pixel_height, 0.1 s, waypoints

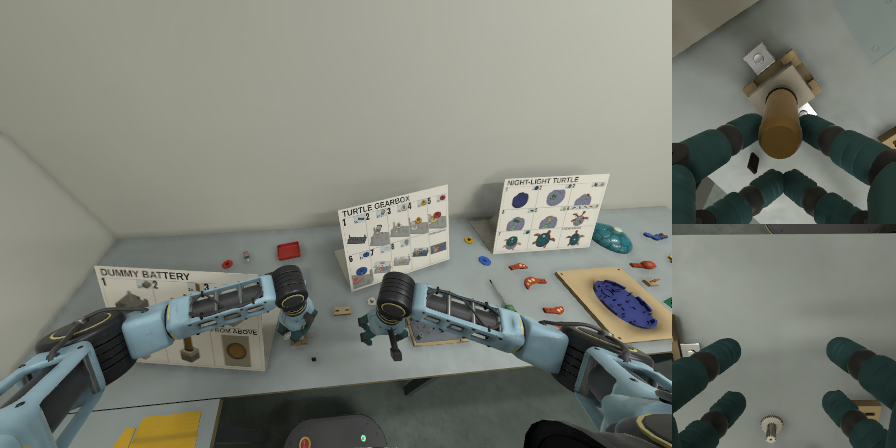R 118 634 209, 0 100 0, -100 0 -9, 48, tips 19 -32 130, 19 32 131, -19 32 131, -19 -32 131. L -98 639 232, -1 100 1, 56 -1 83, 16, tips 18 14 131, 19 -18 131, -19 -6 127, -19 5 127. Base. Camera 743, 0 72 70, 100 0 0

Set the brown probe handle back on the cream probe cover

R379332109500501500501t500500500i500501500r500499500 L300324103500499500485t500499500i500503499m500501500r500499500 B501500500
